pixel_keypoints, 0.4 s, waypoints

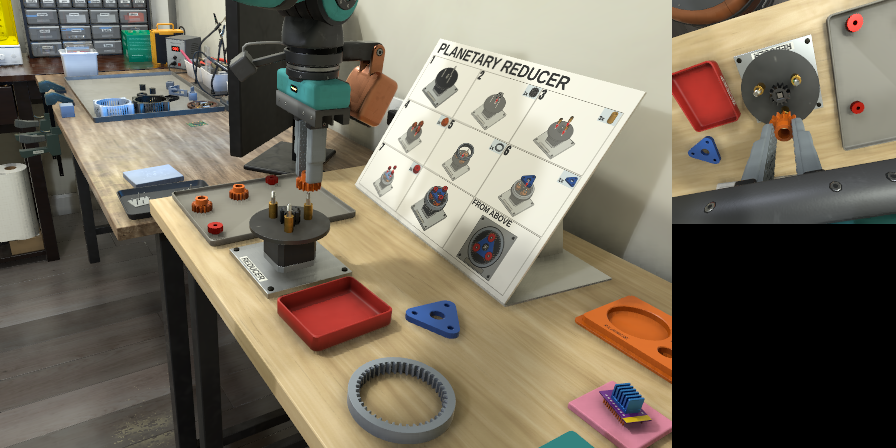R -35 -70 733, -5 90 43, -49 -40 78, 19. Camera 394, 5 -90 -43

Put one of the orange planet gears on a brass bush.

R483288513477429517471422497
